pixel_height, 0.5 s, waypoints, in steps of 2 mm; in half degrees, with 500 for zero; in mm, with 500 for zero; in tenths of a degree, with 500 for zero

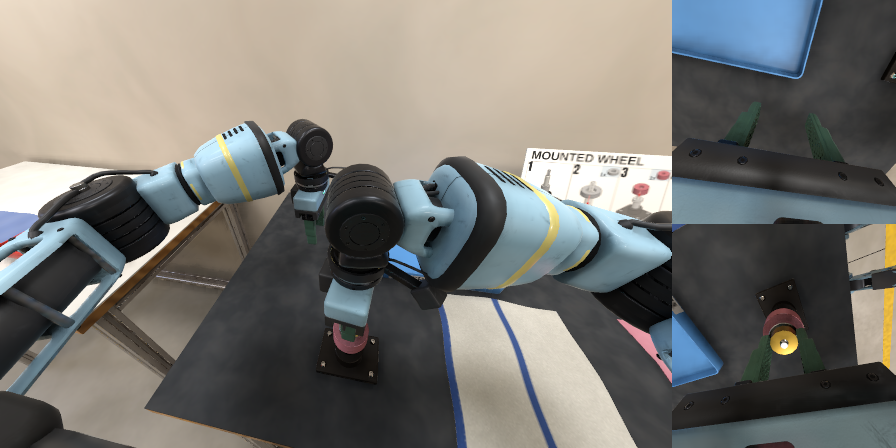R 25 334 178, 0 100 -1, -30 -1 -95, 33. L -48 348 413, 1 100 0, -21 0 -98, 59. Base. Camera 1316, 0 63 78, 100 0 0

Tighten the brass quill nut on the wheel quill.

R351319491500592500468 L315229484500499500500 B500500500
